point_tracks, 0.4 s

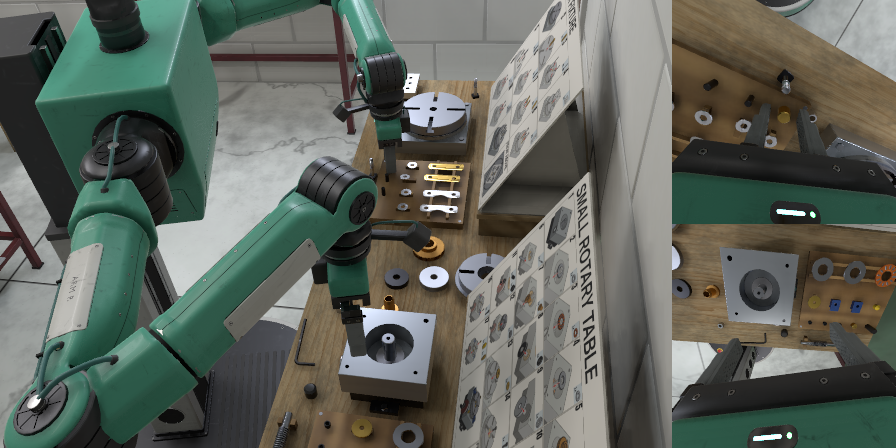R 26 119 919, 12 73 67, 4 67 -74, 110. L 113 -132 1429, 11 73 67, -4 -67 74, 34. Base. Camera 906, -12 -73 -67
0: (344.5, 247.7, 0.838)
1: (351.1, 275.9, 0.967)
2: (357.2, 349.8, 0.870)
10: (385.3, 111.9, 1.349)
11: (387.7, 152.6, 1.449)
12: (390.3, 167.9, 1.409)
base: (0.000, 0.000, 0.000)

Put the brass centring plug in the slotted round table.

0: (344.6, 247.7, 0.838)
1: (351.2, 276.0, 0.967)
2: (357.2, 349.9, 0.870)
10: (384.9, 112.5, 1.349)
11: (388.5, 157.7, 1.437)
12: (389.4, 163.4, 1.422)
